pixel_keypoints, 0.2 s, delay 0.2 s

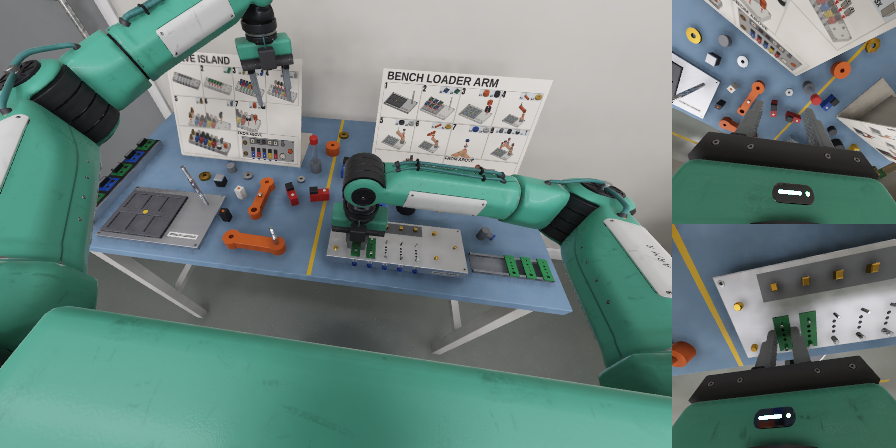R 49 47 590, 1 59 81, 99 11 -9, 21. L -153 -314 606, 0 59 81, 95 -26 19, 60. Base. Camera 548, 0 -59 -81

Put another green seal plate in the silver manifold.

R523482505508526505531530503 L426222500 B500500500
